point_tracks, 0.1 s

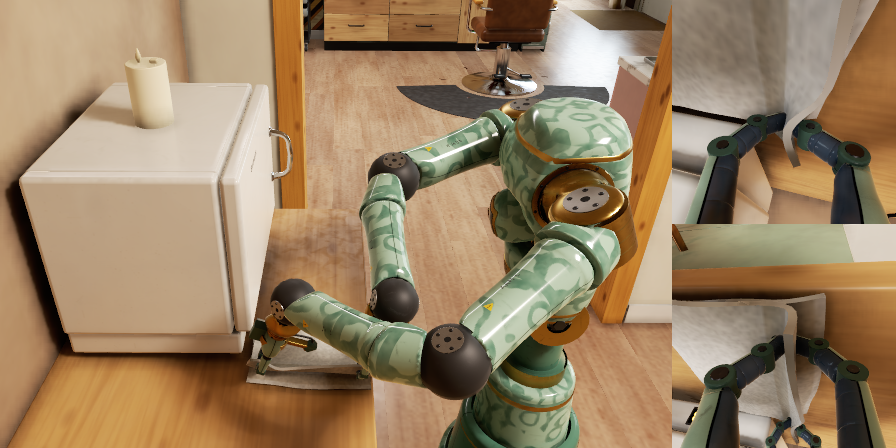R 38 229 959, -26 69 67, -6 68 -73, 0, tips 0 -3 95, 0 6 95. L -123 223 968, -37 66 66, -8 68 -73, 0, tips 0 5 94, 0 -2 94. Camera 1603, 0 -85 -52
0: (382.1, 323.0, 0.878)
1: (359.0, 361.7, 0.966)
2: (358.6, 372.6, 0.952)
3: (0.000, -0.003, 0.095)
4: (0.000, 0.006, 0.095)
10: (281.6, 321.5, 0.889)
11: (257.2, 368.0, 0.961)
12: (259.4, 357.4, 0.975)
13: (0.000, 0.005, 0.094)
14: (0.000, -0.002, 0.094)

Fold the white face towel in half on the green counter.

0: (381.9, 324.8, 0.879)
1: (358.9, 363.9, 0.967)
2: (358.5, 374.6, 0.952)
3: (0.000, 0.015, 0.083)
4: (0.000, -0.017, 0.078)
10: (281.5, 323.0, 0.890)
11: (256.8, 369.7, 0.961)
12: (259.0, 359.1, 0.976)
13: (0.000, -0.010, 0.085)
14: (0.000, 0.020, 0.077)
